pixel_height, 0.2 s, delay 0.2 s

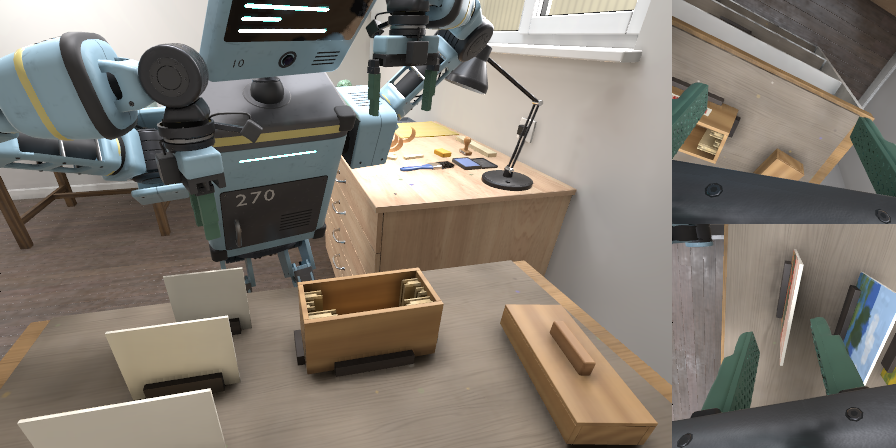R -195 251 467, 0 100 0, 56 0 -83, 41. L 126 124 708, 0 100 0, 91 0 42, 110. Base. Camera 473, 0 48 88, 100 0 0

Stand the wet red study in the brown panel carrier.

R198241196500533500490 L400106348
